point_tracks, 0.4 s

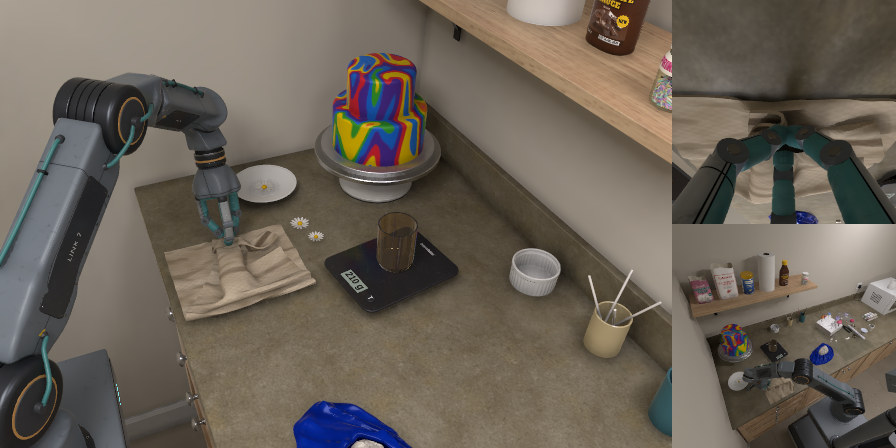R -221 26 1272, 14 94 31, 98 -9 -16, 0, tips 0 -4 148, 4 5 149, -11 5 147. Camera 844, 1 -78 -62
0: (213.8, 178.9, 1.234)
1: (221.0, 236.3, 1.273)
2: (230.4, 235.4, 1.270)
3: (0.000, -0.004, 0.148)
4: (0.004, 0.005, 0.149)
5: (-0.011, 0.005, 0.147)

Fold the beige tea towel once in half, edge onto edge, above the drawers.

0: (213.7, 169.7, 1.208)
1: (211.2, 229.5, 1.251)
2: (240.5, 226.4, 1.243)
3: (0.000, 0.025, 0.128)
4: (-0.030, -0.017, 0.116)
5: (0.021, -0.012, 0.120)
